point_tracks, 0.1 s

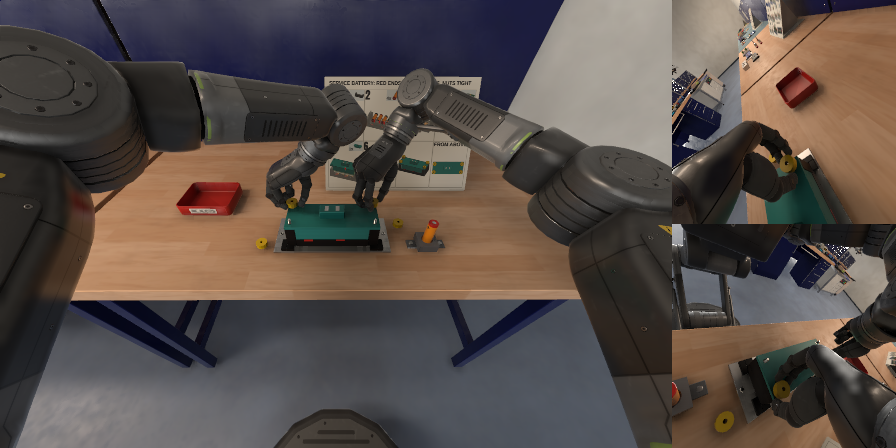R 87 -52 515, 1 69 72, -80 43 -41, 24, tips 13 26 124, 24 64 126, 6 66 126, -10 43 56, -22 42 51. L -99 -50 513, -1 70 71, 100 2 -1, 22, tips 16 -28 124, 24 -67 126, 6 -63 125, -10 -43 56, -22 -42 51. Base. Head 0 36. Camera 414, 0 -70 -71
0: (380.1, 152.0, 0.428)
1: (379.9, 196.5, 0.523)
2: (365.9, 204.0, 0.506)
3: (0.013, 0.026, 0.124)
4: (0.024, 0.064, 0.126)
5: (0.006, 0.066, 0.126)
6: (-0.010, 0.043, 0.056)
7: (-0.022, 0.042, 0.051)
10: (283.4, 152.5, 0.428)
11: (300.9, 201.2, 0.513)
12: (282.4, 200.8, 0.514)
13: (0.016, -0.028, 0.124)
14: (0.024, -0.067, 0.126)
15: (0.006, -0.063, 0.125)
16: (-0.010, -0.043, 0.056)
17: (-0.022, -0.042, 0.051)
base: (0.000, 0.000, 0.000)
head: (0.002, 0.621)

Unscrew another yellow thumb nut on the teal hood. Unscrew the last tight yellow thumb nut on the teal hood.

0: (380.9, 152.2, 0.429)
1: (385.3, 199.7, 0.517)
2: (361.4, 201.8, 0.512)
3: (0.014, 0.022, 0.124)
4: (0.023, 0.074, 0.125)
5: (0.006, 0.074, 0.125)
6: (-0.010, 0.042, 0.060)
7: (-0.021, 0.040, 0.054)
10: (283.9, 152.0, 0.429)
11: (301.8, 204.5, 0.504)
12: (282.7, 196.7, 0.524)
13: (0.016, -0.023, 0.124)
14: (0.024, -0.072, 0.126)
15: (0.006, -0.074, 0.125)
16: (-0.010, -0.040, 0.060)
17: (-0.022, -0.041, 0.054)
